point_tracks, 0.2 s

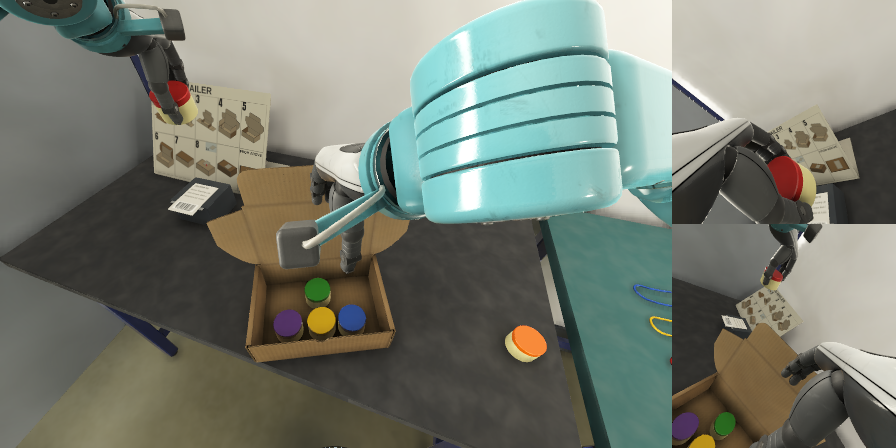R -2 2 318, -12 60 79, -31 -78 55, 85, tips 15 -3 124, 22 97 126, 4 97 126. L -248 -194 424, -4 51 86, 19 85 -50, 47, tips 15 -11 124, 21 -73 125, 4 -74 125. Base. Head 4 46. Camera 1374, 0 -69 -72
0: (349.9, 138.1, 0.223)
1: (347.8, 263.3, 0.289)
2: (320.7, 193.0, 0.347)
3: (0.015, -0.003, 0.124)
4: (0.022, 0.097, 0.126)
5: (0.004, 0.097, 0.126)
10: (130.3, 7.7, 0.322)
11: (174.7, 112.9, 0.408)
12: (179.0, 86.4, 0.441)
13: (0.015, -0.011, 0.124)
14: (0.021, -0.073, 0.125)
15: (0.004, -0.074, 0.125)
base: (0.000, 0.000, 0.000)
head: (0.072, 0.805)

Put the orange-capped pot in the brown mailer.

0: (390.4, 138.5, 0.222)
1: (373.9, 265.9, 0.285)
2: (354.3, 193.9, 0.348)
10: (130.0, 7.0, 0.321)
11: (175.0, 109.3, 0.411)
12: (178.4, 88.7, 0.437)
13: (0.015, -0.029, 0.122)
14: (0.020, -0.064, 0.123)
15: (0.004, -0.067, 0.123)
head: (0.071, 0.804)
